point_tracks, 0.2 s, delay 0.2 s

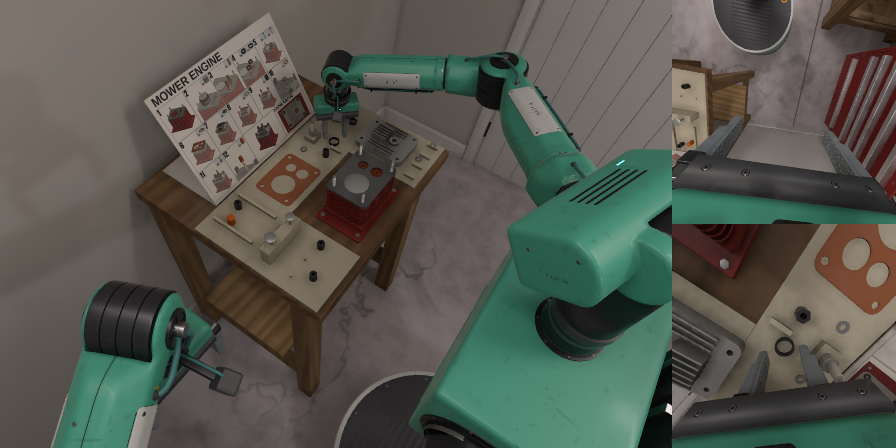R -3 -250 1290, -4 56 83, -98 13 -13, 42. L -201 209 622, -4 55 83, -57 67 -47, 110. Base. Camera 971, 4 -55 -83
0: (335.8, 98.0, 1.190)
1: (344.9, 131.0, 1.294)
2: (322.8, 133.3, 1.285)
10: (159.4, 350.9, 0.522)
11: (146.3, 423.1, 0.591)
12: (217.8, 342.0, 0.653)
base: (0.000, 0.000, 0.000)

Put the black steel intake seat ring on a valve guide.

0: (335.7, 100.6, 1.196)
1: (344.7, 133.1, 1.299)
2: (322.7, 135.3, 1.291)
10: (160.0, 351.2, 0.522)
11: (146.7, 423.4, 0.591)
12: (218.2, 342.1, 0.652)
